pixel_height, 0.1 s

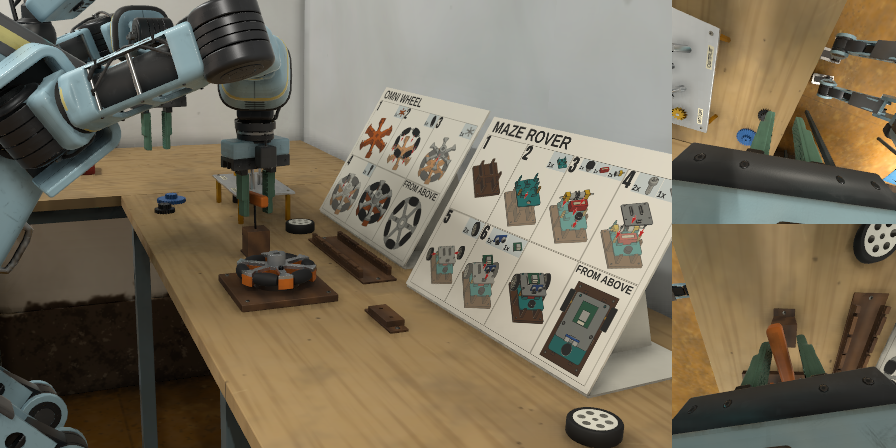R -135 342 1391, 0 100 0, 81 0 58, 36. L -351 268 1613, 0 100 0, -87 0 -49, 26. Base. Camera 430, 0 26 97, 100 -2 0

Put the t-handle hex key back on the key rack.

R255192113 L156142162 B500500500
